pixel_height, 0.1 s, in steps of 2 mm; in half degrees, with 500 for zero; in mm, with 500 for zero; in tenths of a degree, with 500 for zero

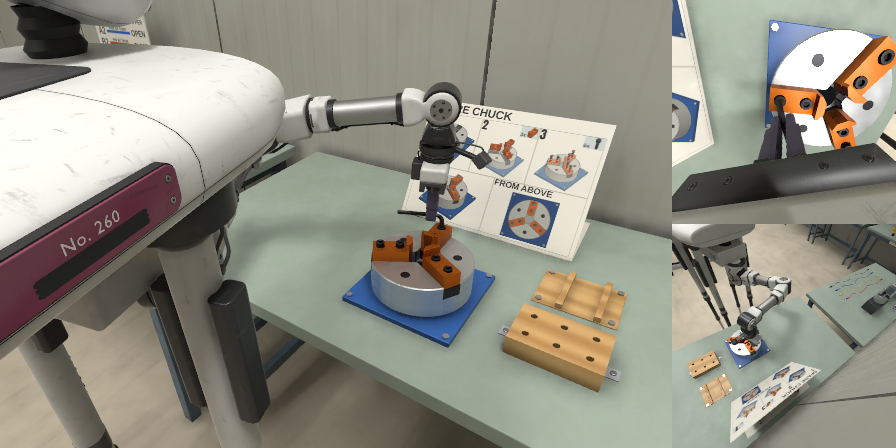R 174 472 805, -2 100 1, -29 0 -96, 7. Base. Camera 1463, -2 52 85, 100 4 0

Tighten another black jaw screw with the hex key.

R430207502500499501493
